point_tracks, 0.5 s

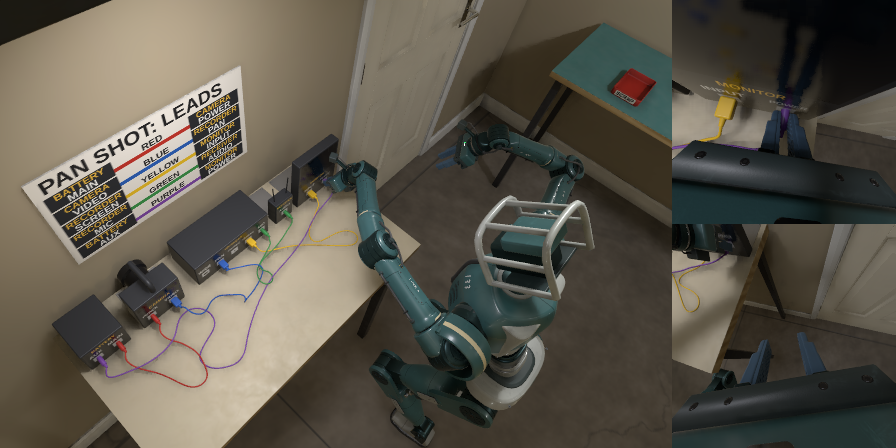R 350 -210 1570, -67 25 70, 27 -79 55, 38. L -24 -144 1611, -54 5 84, 67 -58 46, 11. Base. Camera 1316, 10 -54 -83
0: (471.9, 146.4, 1.486)
1: (439.1, 166.0, 1.554)
2: (441.7, 153.5, 1.585)
10: (347.6, 175.9, 1.510)
11: (330.9, 178.2, 1.618)
12: (324.8, 183.1, 1.603)
base: (0.000, 0.000, 0.000)

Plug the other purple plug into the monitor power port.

0: (472.0, 146.4, 1.485)
1: (439.2, 166.0, 1.553)
2: (441.9, 153.5, 1.585)
10: (347.9, 176.0, 1.509)
11: (333.0, 177.3, 1.621)
12: (323.6, 184.7, 1.599)
